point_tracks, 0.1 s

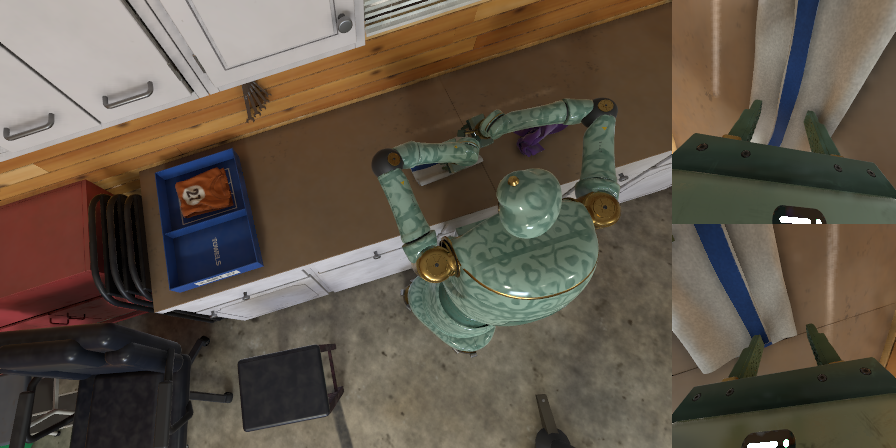R 504 -334 1334, -6 -6 100, -39 -92 -8, 60. L 403 -247 1325, -7 -8 99, 38 92 10, 60. Base. Camera 1246, -11 -31 -94
0: (482.2, 129.2, 1.215)
1: (470.8, 145.5, 1.338)
2: (463.3, 125.7, 1.331)
10: (453.9, 154.1, 1.206)
11: (444.9, 167.6, 1.329)
12: (437.4, 147.9, 1.321)
base: (0.000, 0.000, 0.000)

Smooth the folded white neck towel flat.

0: (480.3, 125.7, 1.214)
1: (470.5, 144.2, 1.334)
2: (462.3, 124.9, 1.334)
10: (453.8, 154.4, 1.208)
11: (444.8, 167.8, 1.331)
12: (437.3, 148.1, 1.323)
